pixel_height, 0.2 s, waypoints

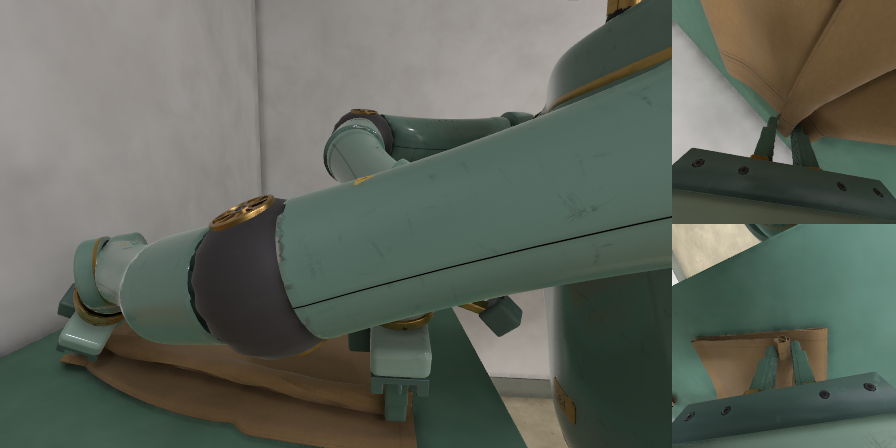R 59 227 365, 4 93 36, -11 36 -93, 21. L -362 230 525, -56 62 55, -9 61 -78, 20. Base. Camera 259, 0 12 99, 100 1 0

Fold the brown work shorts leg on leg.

R394395032500500500505 L091336029500500500505 B500500500
